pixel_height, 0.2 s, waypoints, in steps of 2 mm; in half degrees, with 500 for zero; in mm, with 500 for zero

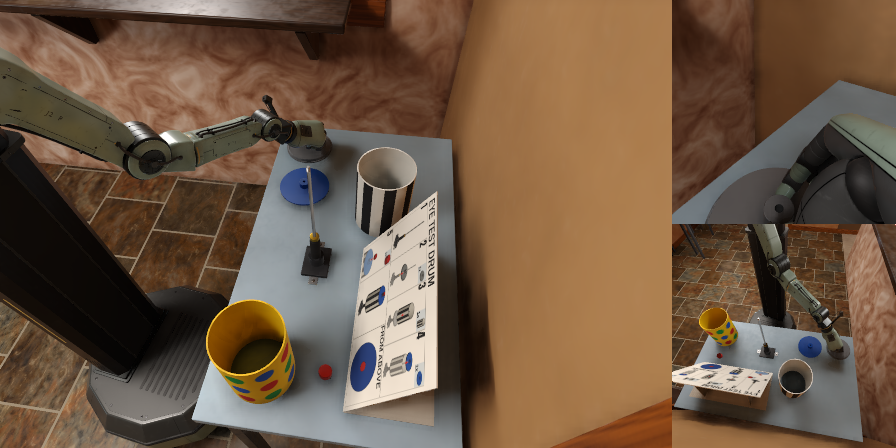R -96 922 1028, -8 87 49, 99 0 16, 11, tips 19 34 148, 21 77 150, 8 53 78, -13 49 71. Camera 1715, -1 80 60, 100 1 0

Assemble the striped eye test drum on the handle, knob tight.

R308137402500500500489t502518495i503482494m500500498r500501497
